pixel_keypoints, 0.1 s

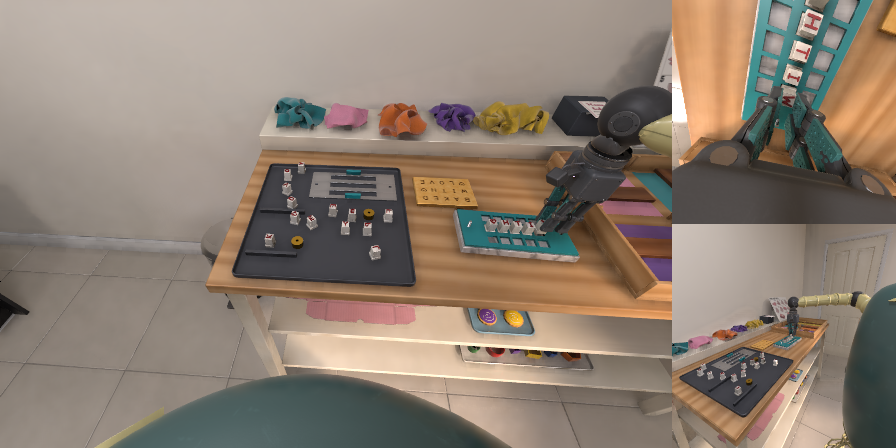R 460 -7 623, 0 68 73, 11 -73 68, 15. Camera 1354, 0 -68 -73

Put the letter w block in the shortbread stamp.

R751427502718502505713488498
